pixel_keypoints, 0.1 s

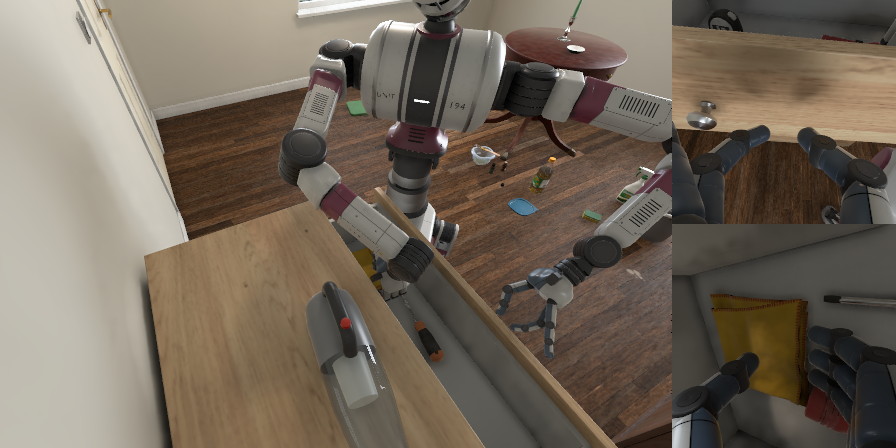R 122 145 914, -13 31 94, 37 90 -24, 45, tips 0 -32 145, 23 30 147, 0 30 146, -23 30 147. L 403 216 788, -73 66 16, -45 -65 61, 25, tips 0 22 145, 23 -101 131, 0 -20 147, -23 -101 131. Camera 826, 0 -69 -73

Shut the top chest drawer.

R557562489539557491550595488t500500500i500500500m500501500r500499500 L715588500664624503680651497t500500500i500497497m500500499r500497497
